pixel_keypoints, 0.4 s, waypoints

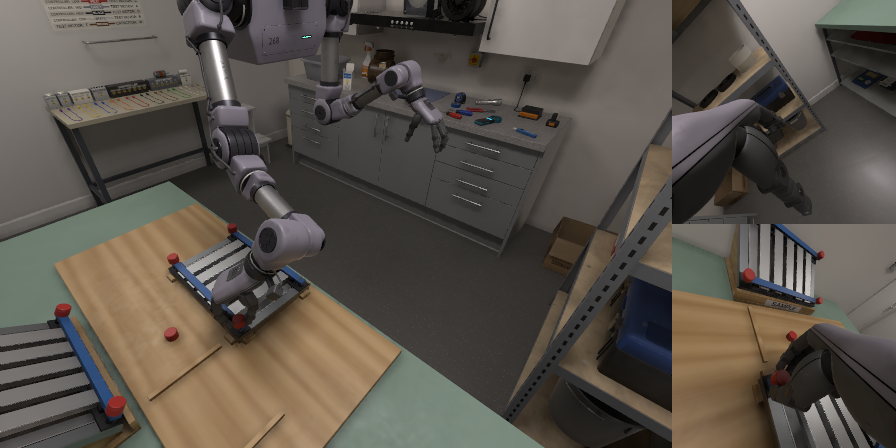R -202 198 673, -2 81 59, -100 3 -6, 21, tips 16 28 124, 22 65 126, 5 65 125, -12 42 56, -28 40 51. L 288 -268 1076, -2 80 60, -75 -41 53, 96, tips 15 12 123, 26 -105 124, 5 -106 125, -16 -106 122, -40 -102 103. Base. Camera 634, 2 -80 -60

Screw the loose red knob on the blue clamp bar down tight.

R392580502412630522392650483t500496500i500505500m500505500r500500500l500500500 L592324500t500500500
